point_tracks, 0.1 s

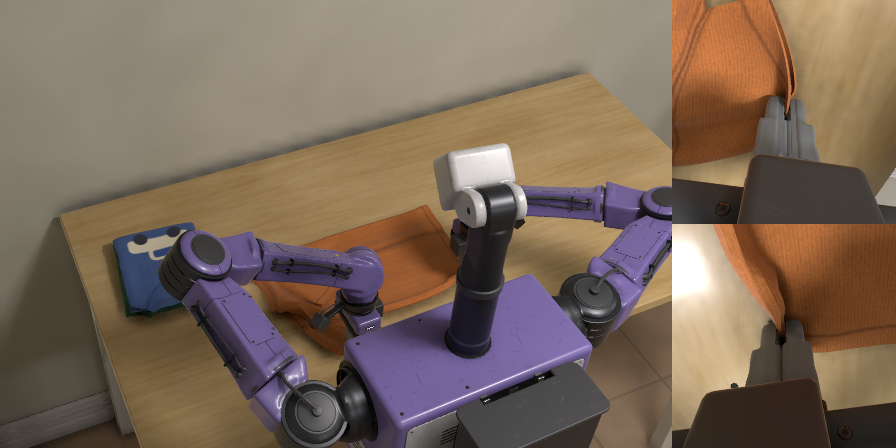R 272 99 1975, -2 71 70, -43 -64 63, 5. L 37 232 1823, -3 71 70, 44 64 -63, 3. Base. Camera 1466, 3 -71 -70
0: (474.1, 230.2, 1.891)
1: (470.0, 275.3, 1.967)
2: (463.6, 267.0, 1.983)
10: (357.4, 303.6, 1.739)
11: (357.1, 348.9, 1.816)
12: (351.8, 340.4, 1.830)
base: (0.000, 0.000, 0.000)

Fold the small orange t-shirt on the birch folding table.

0: (475.0, 227.5, 1.883)
1: (470.1, 272.0, 1.961)
2: (464.9, 265.4, 1.974)
10: (358.4, 297.7, 1.721)
11: (357.8, 343.4, 1.799)
12: (352.9, 335.6, 1.812)
